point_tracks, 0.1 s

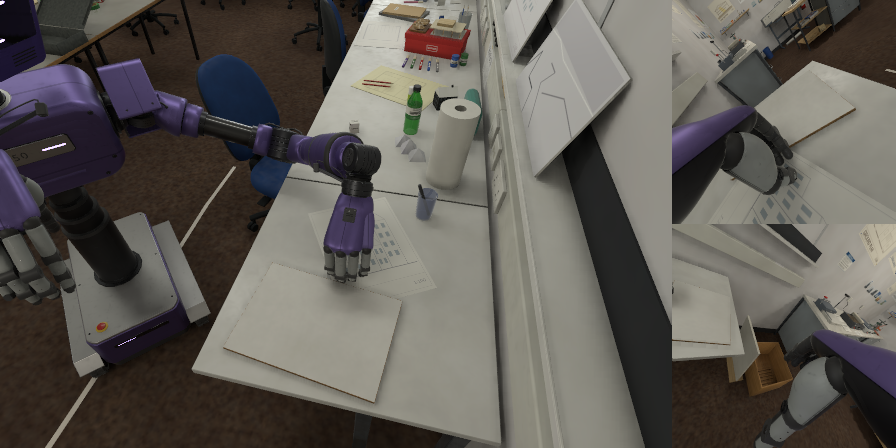R -616 65 840, 0 68 73, 53 62 -58, 168, tips 26 -18 216, 37 182 218, 7 183 219, -22 184 213, -49 181 180. L 10 127 1181, 0 68 73, 24 -71 66, 20, tips 26 -59 218, 37 -105 220, 7 -105 219, -21 -106 213, -48 -110 191. Camera 977, 0 -68 -73
0: (21.9, 214.2, 0.753)
1: (50.6, 225.7, 0.895)
2: (59.6, 282.7, 0.786)
3: (0.026, -0.018, 0.216)
4: (0.037, 0.182, 0.218)
5: (0.007, 0.183, 0.219)
6: (-0.022, 0.184, 0.213)
7: (-0.049, 0.181, 0.180)
10: (338.5, 238.5, 1.094)
11: (339.8, 259.0, 1.194)
12: (336.9, 269.0, 1.168)
13: (0.026, -0.059, 0.218)
14: (0.037, -0.105, 0.220)
15: (0.007, -0.105, 0.219)
16: (-0.021, -0.106, 0.213)
17: (-0.048, -0.110, 0.191)

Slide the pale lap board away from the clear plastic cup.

0: (22.5, 214.6, 0.753)
1: (51.1, 226.0, 0.895)
2: (60.1, 283.0, 0.786)
10: (338.4, 240.7, 1.101)
11: (339.9, 259.8, 1.206)
12: (335.8, 273.6, 1.168)
13: (0.027, -0.046, 0.219)
14: (0.037, -0.113, 0.220)
15: (0.007, -0.112, 0.219)
16: (-0.021, -0.113, 0.213)
17: (-0.048, -0.117, 0.191)
